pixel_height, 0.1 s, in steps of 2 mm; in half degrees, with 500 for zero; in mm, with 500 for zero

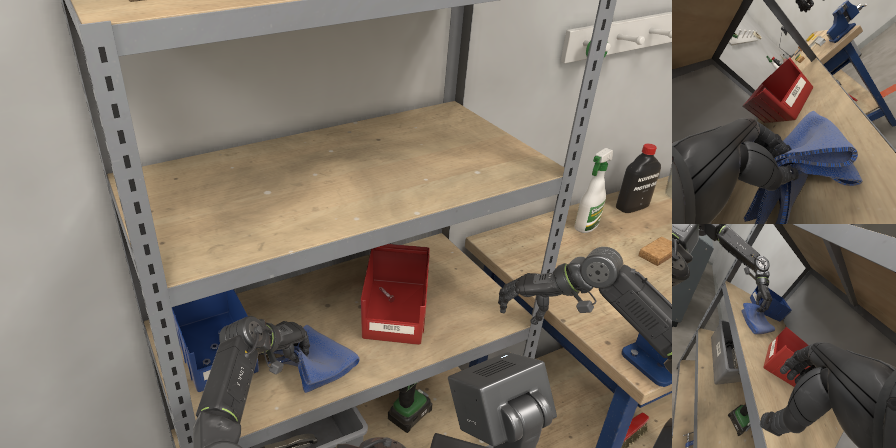R 375 885 982, -19 98 8, -91 -21 37, 53, tips 12 6 104, 17 72 105, 3 72 105, -10 72 102, -23 74 92. L -96 1002 982, 14 97 20, -68 24 -69, 5, tips 14 -31 105, 21 -48 106, 3 -49 105, -11 -42 102, -24 -43 91. Camera 2010, -1 55 83, 100 1 0

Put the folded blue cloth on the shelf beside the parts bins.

R518313562t500500500i500500500m500501500r500500500l500500500 L298356502499500501495t502474488i496516494m501506497r500501500l500500500
